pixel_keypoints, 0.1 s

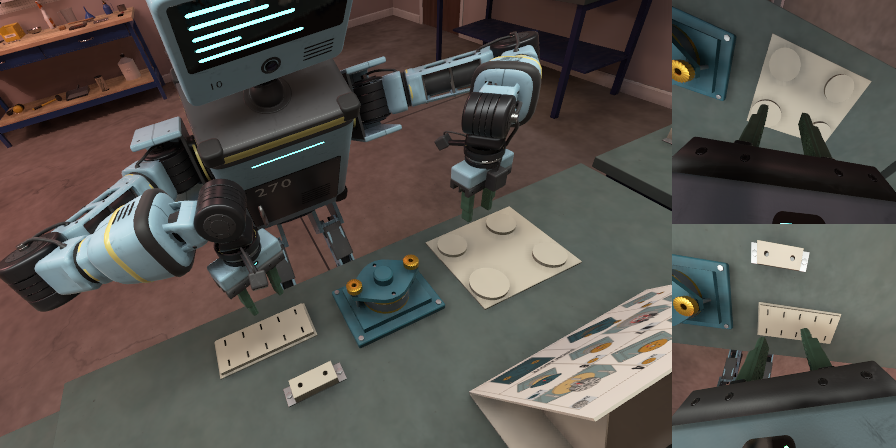R -128 133 659, 17 73 66, -71 55 -43, 46. L 288 -31 748, 17 73 67, 84 -46 29, 44. Base. Camera 676, -16 -73 -67

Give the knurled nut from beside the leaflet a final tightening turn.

R390548492429597493400633493
